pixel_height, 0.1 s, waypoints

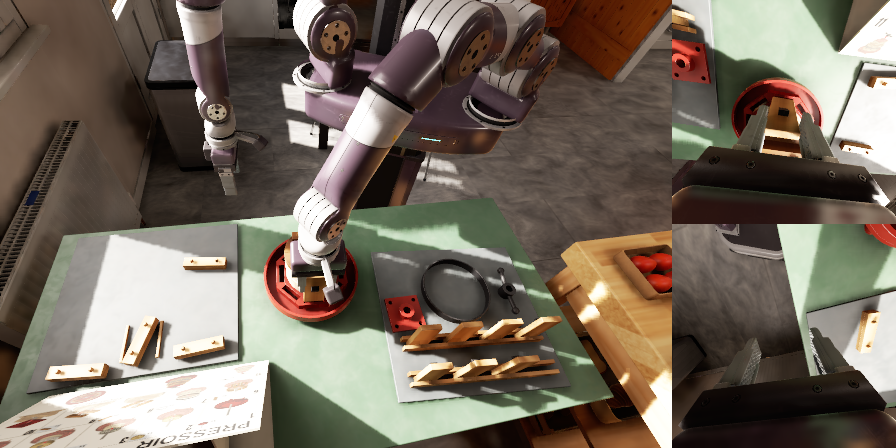R -217 628 603, 0 100 0, 11 0 -99, 70. L 11 595 300, 0 100 0, -99 0 -11, 45. Base. Camera 760, 7 80 60, 100 -9 0

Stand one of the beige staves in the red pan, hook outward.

R231179132500499500500 L316282160500500500490 B500501500
